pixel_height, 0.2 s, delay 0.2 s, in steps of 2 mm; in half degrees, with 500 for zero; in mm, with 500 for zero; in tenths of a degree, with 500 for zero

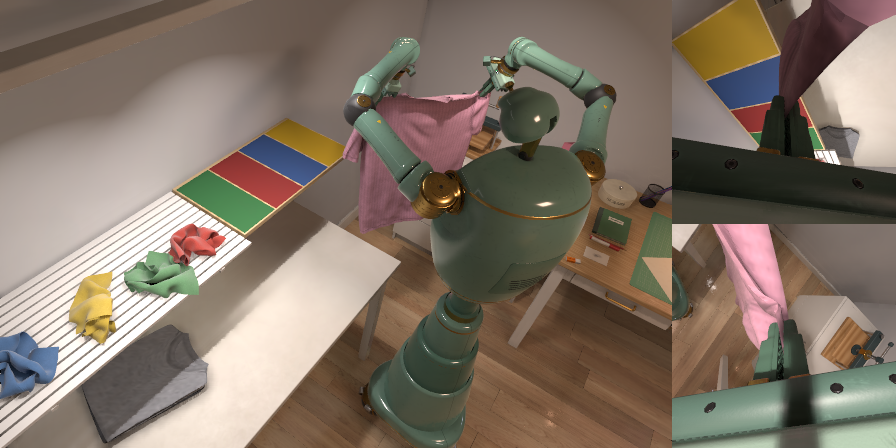R 598 831 1553, -29 91 30, -25 -38 89, 3. L 192 829 1427, -33 94 10, 27 20 -94, 2. Base. Camera 2302, 5 70 71, 100 -8 0

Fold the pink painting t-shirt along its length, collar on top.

R482091736500500500502 L373101737500500500498 B526463431
